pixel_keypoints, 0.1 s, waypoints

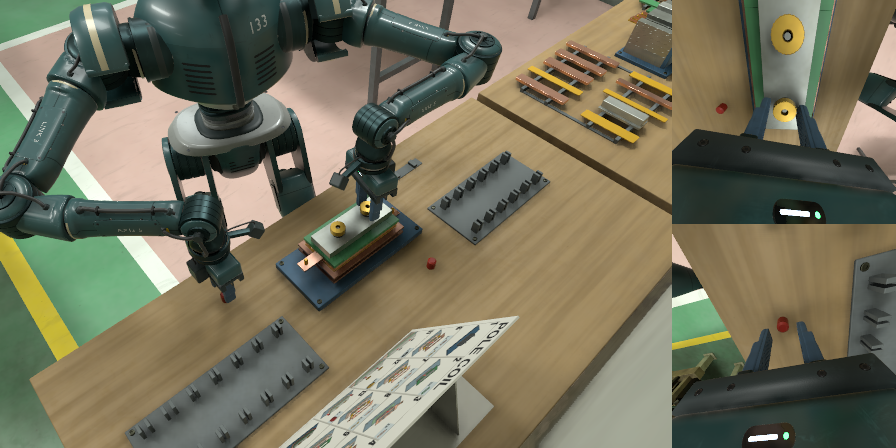R -217 123 958, -1 63 77, 66 59 -47, 36. L 64 -34 1005, -1 63 77, -50 -67 54, 37. Base. Camera 868, 1 -63 -78

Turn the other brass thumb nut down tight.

R376539500379580500395608500 L534409500520463496541484503 B500499500
